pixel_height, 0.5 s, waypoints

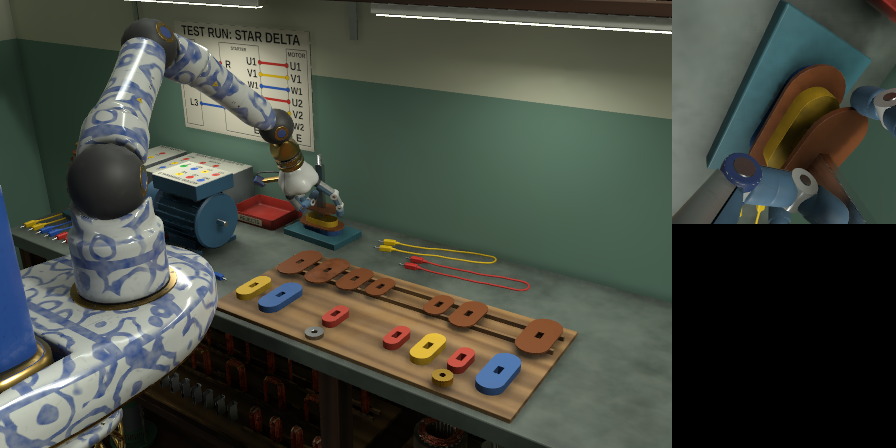R -72 629 1530, 26 92 30, 61 -40 69, 84, tips 0 28 101, 51 28 147, -57 28 146. Base. Camera 693, -1 39 92, 100 3 0

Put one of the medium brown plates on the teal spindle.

R312222042500500500485t500500500i484497500m514498501 B500500500
